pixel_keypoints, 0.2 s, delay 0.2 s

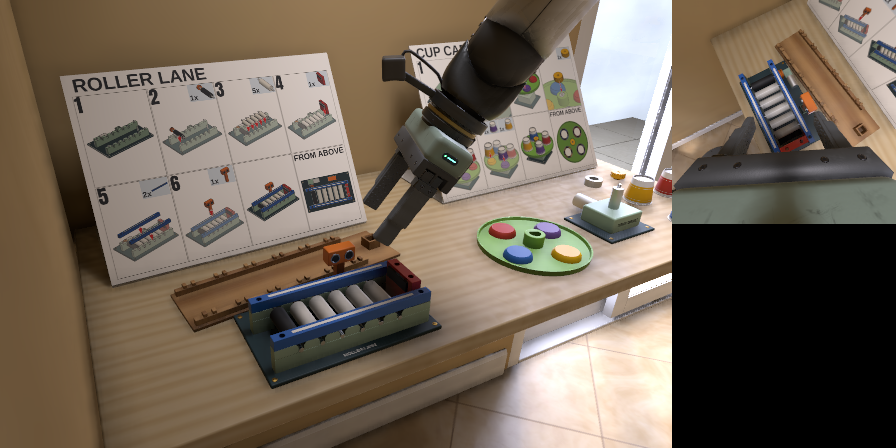R 52 -11 611, -55 76 35, -8 -47 88, 80. Base. Camera 425, 1 -88 -47

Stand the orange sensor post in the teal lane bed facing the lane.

R614357481556515486545457488 B500500500
